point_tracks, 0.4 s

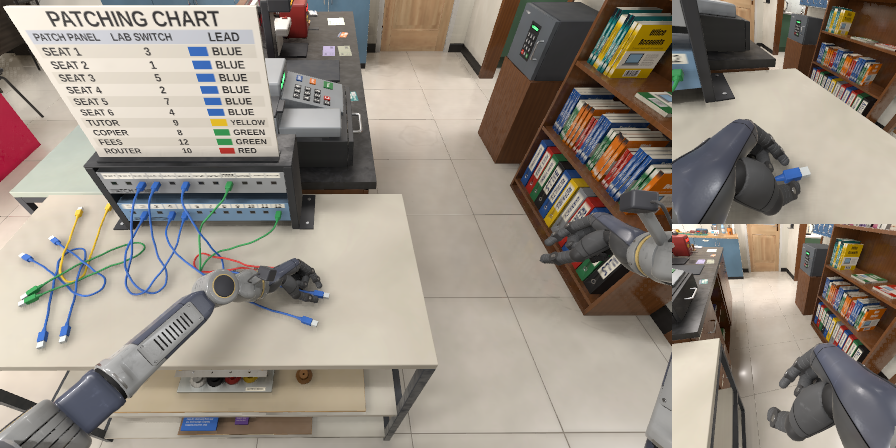R 371 43 556, -45 37 81, 53 -62 58, 15, tips 15 25 124, 15 68 125, 6 43 74, -10 40 66, -22 39 59. L -49 157 756, 69 59 42, -21 72 -66, 12, tips 16 -28 124, 15 -66 125, 6 -43 72, -10 -40 64, -21 -39 58. Base. Head 0 47. Camera 1494, 0 -68 -73
0: (633.9, 222.2, 0.459)
1: (548.6, 254.9, 0.546)
2: (551.6, 241.4, 0.566)
3: (0.015, 0.025, 0.124)
4: (0.015, 0.068, 0.125)
5: (0.006, 0.043, 0.074)
6: (-0.010, 0.040, 0.066)
7: (-0.022, 0.039, 0.059)
10: (275.0, 262.5, 0.705)
11: (312.5, 296.0, 0.746)
12: (315.9, 284.4, 0.766)
13: (0.016, -0.028, 0.124)
14: (0.015, -0.066, 0.125)
15: (0.006, -0.043, 0.072)
16: (-0.010, -0.040, 0.064)
17: (-0.021, -0.039, 0.058)
base: (0.000, 0.000, 0.000)
head: (-0.001, 0.820)

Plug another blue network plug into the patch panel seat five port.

0: (635.4, 222.7, 0.457)
1: (549.5, 255.4, 0.544)
2: (552.5, 241.8, 0.564)
3: (0.016, 0.025, 0.124)
4: (0.015, 0.067, 0.125)
7: (-0.021, 0.039, 0.059)
10: (268.2, 257.3, 0.693)
11: (306.5, 292.8, 0.730)
12: (310.9, 278.8, 0.755)
13: (0.014, -0.024, 0.124)
14: (0.015, -0.069, 0.126)
15: (0.006, -0.043, 0.074)
16: (-0.010, -0.040, 0.066)
17: (-0.021, -0.039, 0.060)
head: (-0.004, 0.819)
